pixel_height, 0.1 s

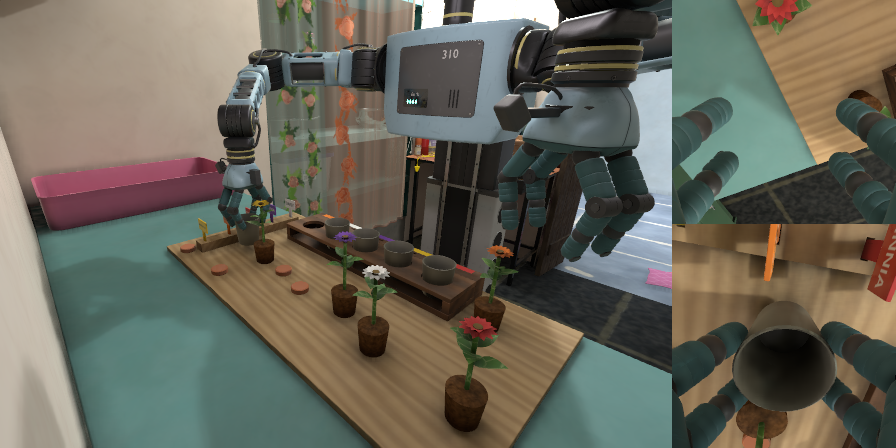R -206 282 754, 0 100 0, 61 0 79, 39, tips 19 -27 130, 19 28 131, -19 28 131, -19 -27 131. L 220 130 323, 0 100 0, -29 0 96, 58, tips 19 37 131, 19 -37 131, -19 -37 131, -19 36 131. Base. Camera 368, 0 36 93, 100 0 0

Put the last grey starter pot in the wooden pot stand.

R248192149500500500485t500508498i500488497m500488497r500511497 L553228239500500500501t500500500i500500500m500500500r500500500 B500500500
